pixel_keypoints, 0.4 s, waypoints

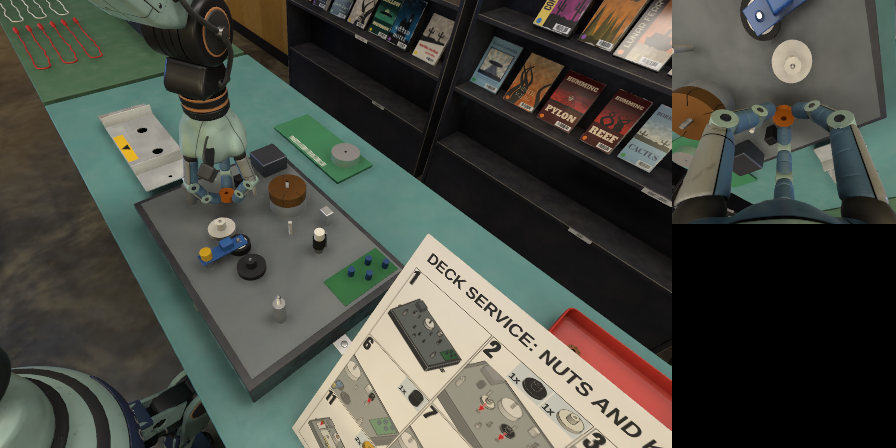R -179 -53 582, -6 66 75, -93 -31 19, 22, tips 0 -19 147, 16 9 146, -16 10 146. Base. Camera 1295, 6 -66 -75

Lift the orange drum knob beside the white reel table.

R377367516398462516384455511t500502499i497498499m502499499 B500500500
